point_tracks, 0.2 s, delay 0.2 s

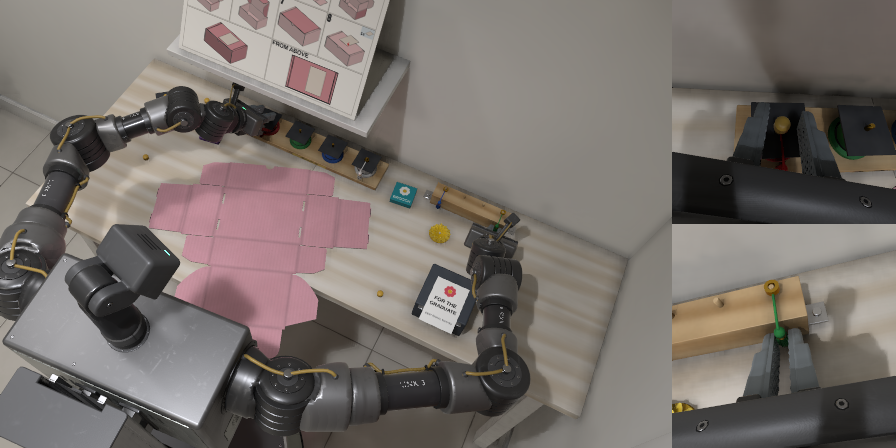R 388 18 1526, 32 -28 90, 90 40 -19, 11. L -183 -288 1622, 48 -25 84, 79 54 -29, 28. Camera 2138, 3 -49 -87
0: (488.7, 245.8, 1.418)
1: (487.7, 227.9, 1.529)
2: (499.5, 233.0, 1.523)
10: (236.3, 116.7, 1.520)
11: (271.6, 116.5, 1.615)
12: (257.6, 107.4, 1.629)

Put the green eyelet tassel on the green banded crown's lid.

0: (489.3, 238.2, 1.385)
1: (490.3, 221.4, 1.495)
2: (498.2, 224.7, 1.491)
10: (217.6, 115.1, 1.495)
11: (254.5, 115.0, 1.589)
12: (240.5, 105.8, 1.603)
